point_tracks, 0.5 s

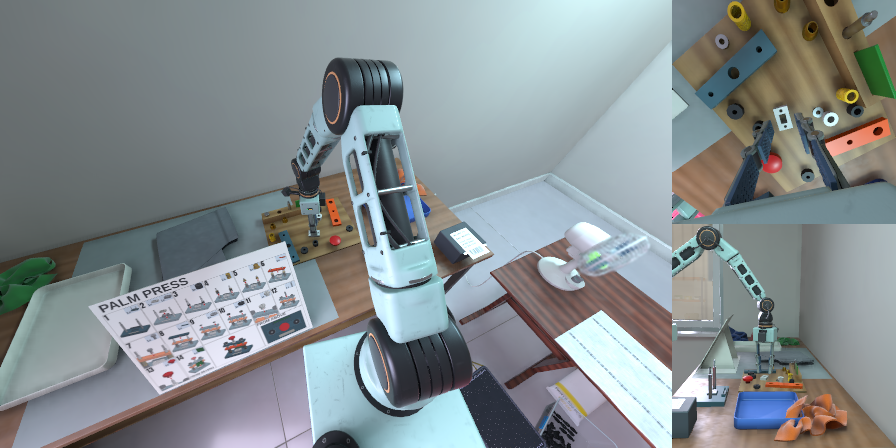R -86 10 864, 0 63 78, -5 -78 63, 40. Base. Camera 736, 0 -63 -78
0: (310.0, 204.1, 0.771)
1: (312.7, 231.9, 0.846)
2: (312.9, 219.7, 0.883)
base: (0.000, 0.000, 0.000)

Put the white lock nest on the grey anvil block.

0: (309.7, 207.9, 0.785)
1: (312.5, 234.5, 0.861)
2: (312.5, 223.0, 0.896)
